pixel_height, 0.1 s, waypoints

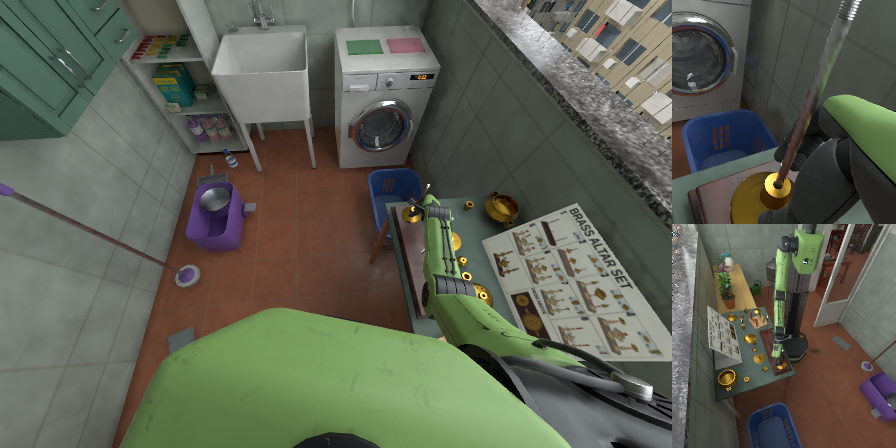R 318 762 478, -23 94 25, 66 -4 75, 47, tips 15 16 125, 24 78 126, 6 78 125, -10 40 66. Base. Camera 884, 0 88 48, 100 0 0

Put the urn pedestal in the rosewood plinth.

R419208144500500500509t500496500i500504500m500504500r500500500 B500500500
